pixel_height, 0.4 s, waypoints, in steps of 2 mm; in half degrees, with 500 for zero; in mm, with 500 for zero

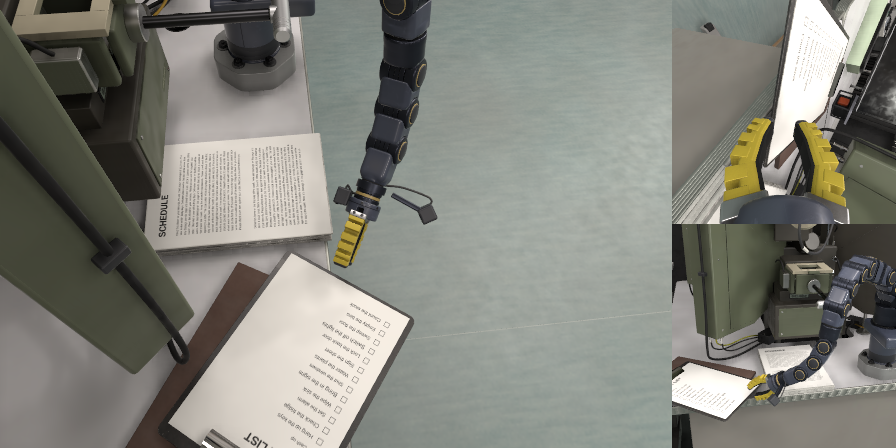R 22 694 354, -34 55 -76, -21 -83 -51, 22. Camera 1490, 1 86 51, 100 -1 0

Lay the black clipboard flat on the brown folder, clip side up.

R365221435502500499545
